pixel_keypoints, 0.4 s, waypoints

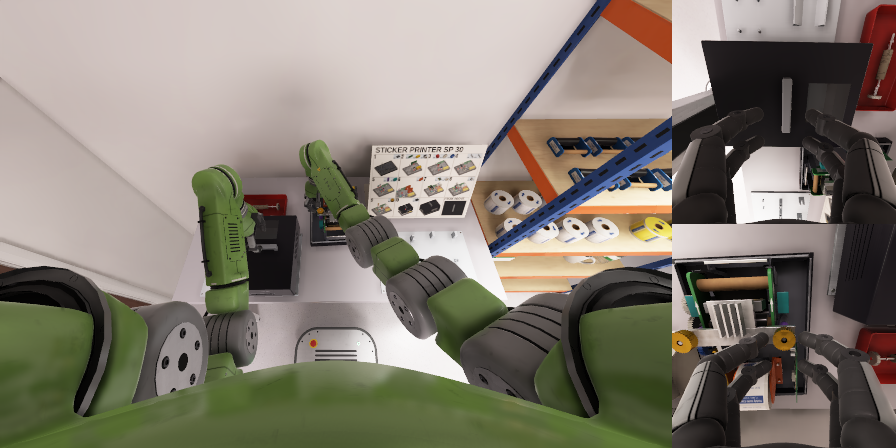R -59 -68 862, 0 50 87, -100 4 -2, 32, tips 19 -24 147, 18 24 147, -18 24 147, -18 -23 147. L -252 43 696, 0 50 87, 0 -87 50, 46, tips 18 31 147, 18 -31 147, -18 -31 146, -18 31 147. Base. Head 0 60. Camera 827, 0 -50 -87

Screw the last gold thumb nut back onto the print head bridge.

R480443497488468506474478489t500500500i500500499m500500500r500500500 L405489500420503503417536497t500499500i500500499m500500500r500500500 B500500500
